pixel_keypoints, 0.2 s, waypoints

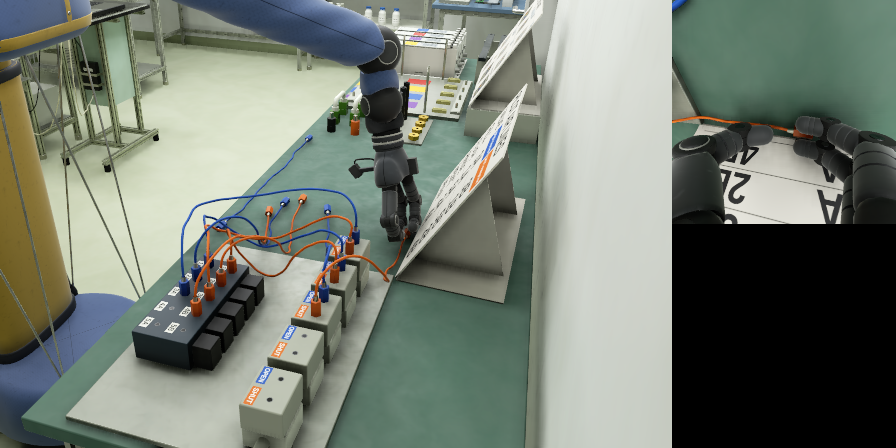R 133 23 1199, 18 95 25, 36 -30 88, 24, tips 0 -24 159, 15 23 160, -15 22 160. Camera 622, 2 -87 -49

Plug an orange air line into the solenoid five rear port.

R556432501563524504569514499t500499501i500501500m500500501
